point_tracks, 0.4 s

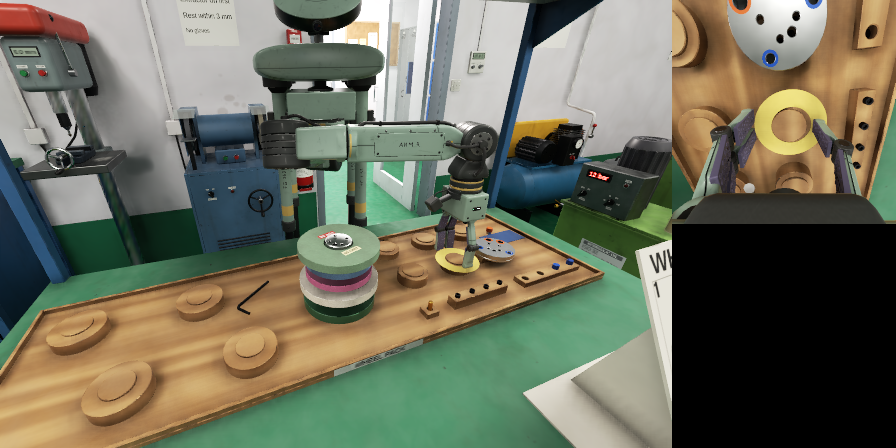R 270 63 687, 3 91 42, 27 39 -88, 73. Base. Camera 418, -1 -89 -45
0: (462.1, 201.0, 0.637)
1: (442.5, 241.5, 0.728)
2: (468.1, 261.2, 0.646)
base: (0.000, 0.000, 0.000)

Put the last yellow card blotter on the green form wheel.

0: (462.0, 201.4, 0.622)
1: (440.6, 237.3, 0.733)
2: (476.0, 266.2, 0.623)
